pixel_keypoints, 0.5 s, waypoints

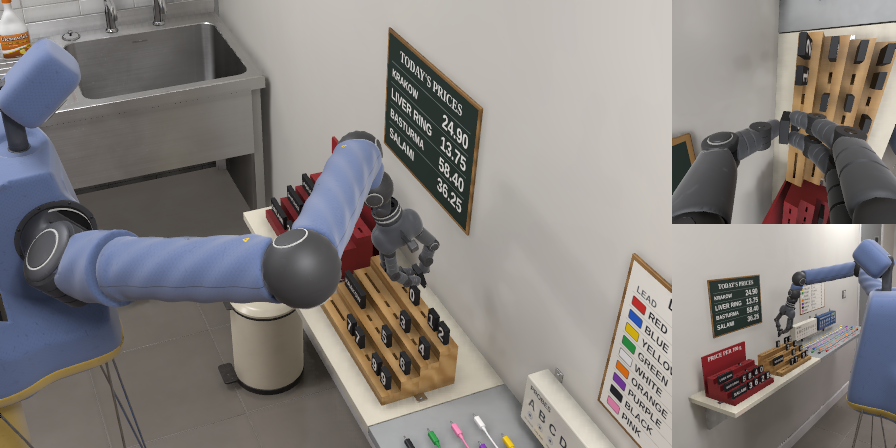R 176 99 1986, 38 65 66, -84 54 -4, 7, tips 0 -14 176, 15 16 178, -15 16 177. Base. Camera 1449, 1 -82 -58

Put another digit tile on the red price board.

R524441571541495568534501567t500512495i500489496m500489496 B500500500
